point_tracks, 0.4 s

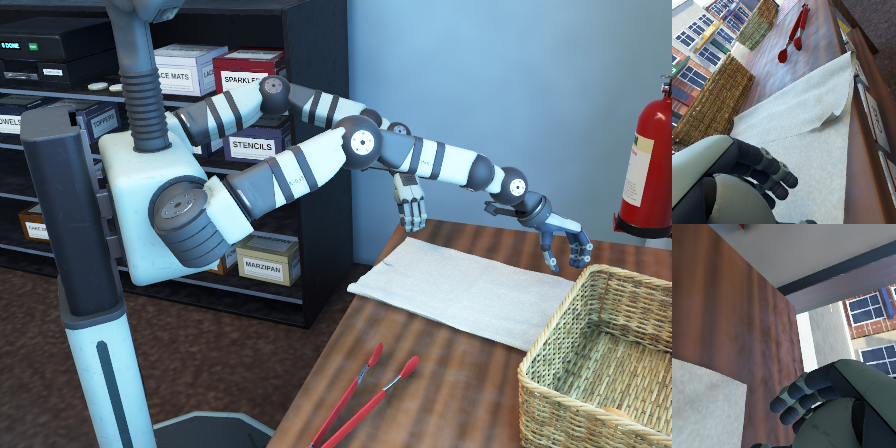R 434 76 1144, 21 96 18, 95 -24 20, 28, tips 12 19 105, 17 59 105, 3 60 105, -11 60 102. L 157 2 1342, 7 93 36, -22 -34 92, 28, tips 12 -19 105, 17 -60 105, 4 -60 105, -11 -60 102. Camera 673, -4 -89 -46
0: (554.4, 201.8, 1.123)
1: (552.3, 266.0, 1.139)
2: (574.2, 259.6, 1.149)
3: (0.012, 0.019, 0.105)
4: (0.017, 0.059, 0.105)
5: (0.003, 0.060, 0.105)
6: (-0.011, 0.060, 0.102)
10: (404.2, 172.0, 1.299)
11: (402.1, 220.1, 1.364)
12: (409.1, 227.4, 1.320)
13: (0.012, -0.019, 0.105)
14: (0.017, -0.060, 0.105)
15: (0.004, -0.060, 0.105)
16: (-0.011, -0.060, 0.102)

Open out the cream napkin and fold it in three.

0: (549.8, 208.6, 1.138)
1: (560.9, 272.3, 1.139)
2: (577.9, 262.9, 1.158)
3: (0.013, 0.019, 0.105)
5: (0.003, 0.059, 0.105)
6: (-0.011, 0.059, 0.102)
10: (405.8, 174.8, 1.303)
11: (403.6, 222.3, 1.370)
12: (410.6, 229.9, 1.325)
13: (0.013, -0.019, 0.105)
